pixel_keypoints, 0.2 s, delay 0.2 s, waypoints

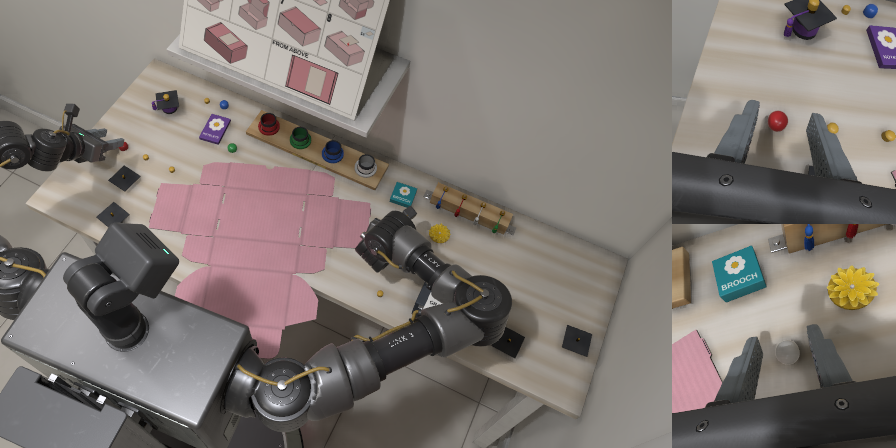R 157 16 1506, 33 -19 93, 87 44 -22, 43. L -571 -218 1583, 38 -25 89, 85 47 -23, 46. Camera 2138, 3 -49 -87

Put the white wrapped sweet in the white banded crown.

R551526507551501507577520506 L240381500
